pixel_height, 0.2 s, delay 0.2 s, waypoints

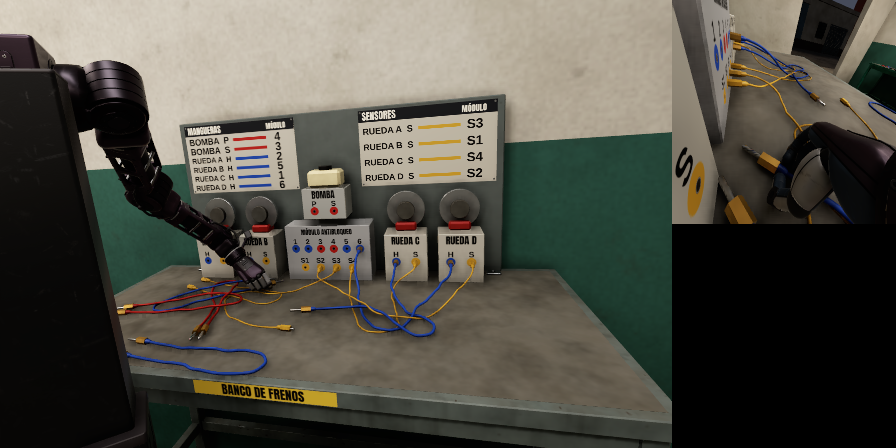R -239 423 1064, 31 90 31, 63 5 -77, 8, tips 15 25 91, 15 54 92, 5 37 62, -8 34 55, -18 33 50. Base. Camera 423, -2 22 97, 100 7 0

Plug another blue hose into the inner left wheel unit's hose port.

R266286001500500500492t500504500i501493500m500500499r500500499l500500500 B500500500
